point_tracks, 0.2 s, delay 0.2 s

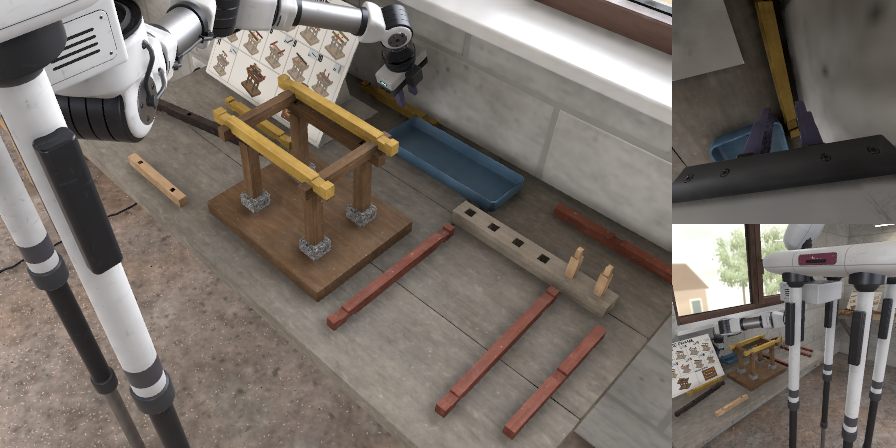R 158 -287 1471, 21 42 88, 67 -72 18, 29. Base. Camera 925, -1 -70 -72
0: (399.3, 60.0, 1.365)
1: (398.7, 101.9, 1.466)
2: (413.0, 86.9, 1.475)
base: (0.000, 0.000, 0.000)

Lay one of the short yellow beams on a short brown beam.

0: (402.2, 74.0, 1.409)
1: (401.4, 113.7, 1.510)
2: (415.3, 99.1, 1.519)
